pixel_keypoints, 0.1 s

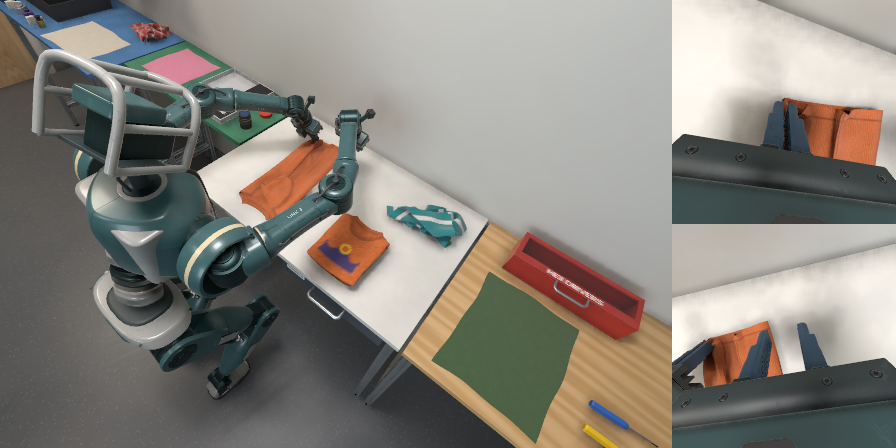R 66 -288 1233, 12 14 98, 80 57 -18, 33. L -85 -345 1346, 26 26 93, 80 48 -36, 4. Base. Camera 1690, 9 -60 -80

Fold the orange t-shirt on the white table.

R512361508510376507519385508 L467345503479372503477369500
